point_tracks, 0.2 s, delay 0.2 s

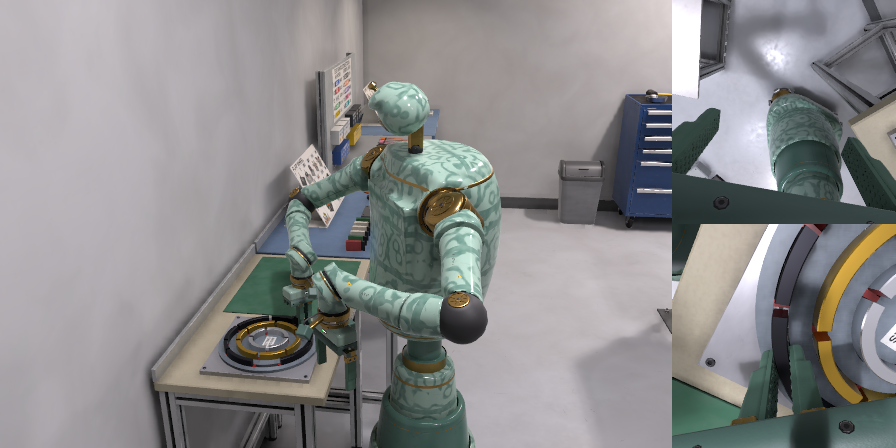R -92 286 1834, 3 94 35, -82 22 -52, 12. L -1 320 1371, 3 94 35, -52 -29 81, 110. Base. Camera 1804, -3 -94 -35
0: (301.8, 283.8, 1.792)
1: (308.3, 319.2, 1.843)
2: (298.9, 322.5, 1.826)
10: (333.0, 321.3, 1.329)
11: (319.9, 356.2, 1.424)
12: (350.6, 384.5, 1.319)
base: (0.000, 0.000, 0.000)

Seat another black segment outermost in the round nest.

0: (301.9, 287.0, 1.796)
1: (306.8, 322.8, 1.844)
2: (301.0, 324.9, 1.833)
10: (333.1, 321.3, 1.329)
11: (319.9, 356.2, 1.424)
12: (350.6, 384.5, 1.319)
